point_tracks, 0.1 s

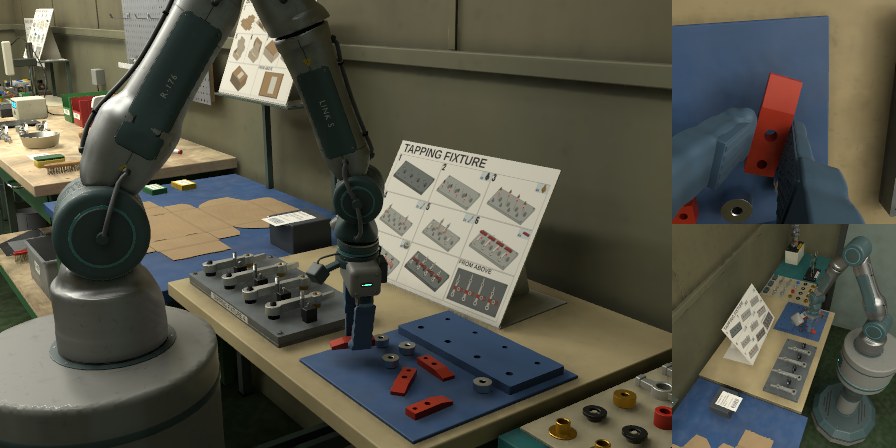R 32 180 1251, -1 91 41, -20 -41 89, 21. Base. Camera 560, -3 -96 -28
0: (356.5, 268.2, 1.202)
1: (357.8, 340.7, 1.233)
2: (352.0, 327.1, 1.270)
base: (0.000, 0.000, 0.000)

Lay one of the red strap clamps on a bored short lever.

0: (340.7, 248.9, 1.224)
1: (342.5, 317.3, 1.264)
2: (343.1, 311.0, 1.282)
